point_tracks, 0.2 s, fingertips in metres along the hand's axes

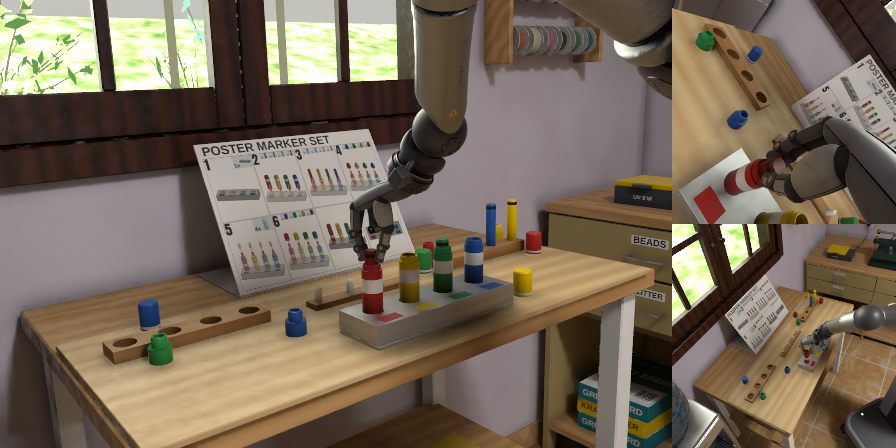R 50 41 919, -1 98 20, -76 -14 64, 11, tips 12 26 105, 21 48 106, 5 50 105, -8 36 47. Base. Camera 365, -4 -98 -21
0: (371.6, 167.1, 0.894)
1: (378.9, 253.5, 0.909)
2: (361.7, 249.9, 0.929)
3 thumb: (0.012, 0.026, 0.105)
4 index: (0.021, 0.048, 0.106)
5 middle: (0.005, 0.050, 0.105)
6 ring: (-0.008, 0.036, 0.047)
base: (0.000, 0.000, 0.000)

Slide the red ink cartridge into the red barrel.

0: (371.6, 169.8, 0.895)
1: (375.8, 255.4, 0.913)
2: (364.6, 253.0, 0.926)
3 thumb: (0.016, 0.044, 0.099)
4 index: (0.018, 0.036, 0.102)
5 middle: (0.005, 0.044, 0.102)
6 ring: (-0.008, 0.035, 0.047)
